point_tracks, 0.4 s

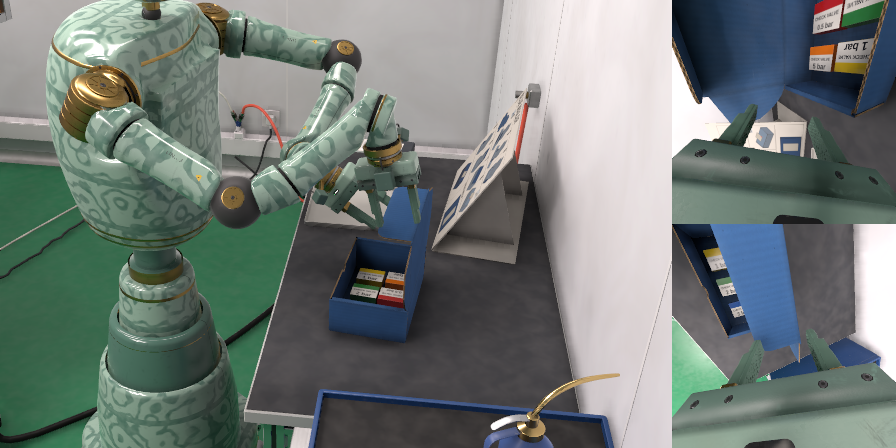R 116 -12 1604, 22 88 42, 95 -10 -29, 60. L 97 -24 1856, 82 56 9, -44 52 73, 72. Base. Camera 1912, 3 -86 -51
0: (384.2, 158.1, 1.554)
1: (376.3, 218.9, 1.616)
2: (418.0, 214.5, 1.592)
10: (334.0, 180.7, 1.845)
11: (369.9, 223.1, 1.890)
12: (390.1, 200.4, 1.822)
base: (0.000, 0.000, 0.000)

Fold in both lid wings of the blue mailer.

0: (366.6, 188.6, 1.498)
1: (385.2, 254.9, 1.537)
2: (427.5, 229.1, 1.505)
10: (370.7, 152.5, 1.847)
11: (403.7, 197.1, 1.900)
12: (429.7, 168.8, 1.822)
